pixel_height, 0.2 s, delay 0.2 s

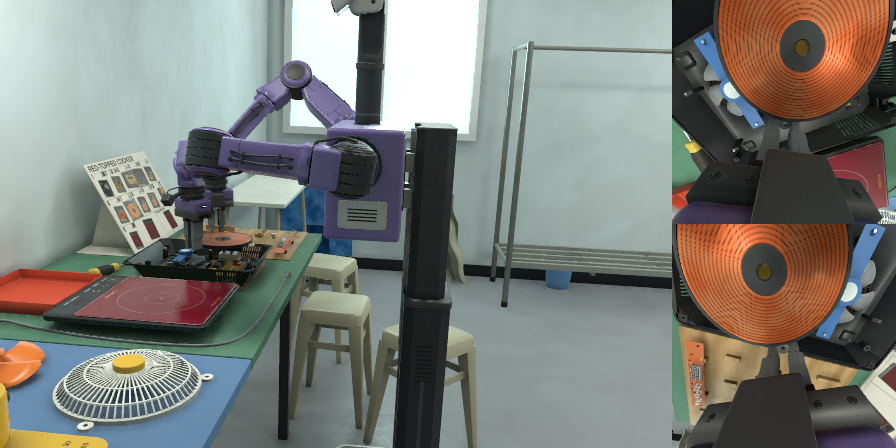R -331 422 1732, 2 100 -1, -94 2 -35, 16. L -360 421 1568, 2 100 0, 76 -2 -65, 16. Base. Camera 510, 1 22 98, 100 -4 0

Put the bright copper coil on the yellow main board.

R216229088500499500484 L193243090500501500484 B498500548
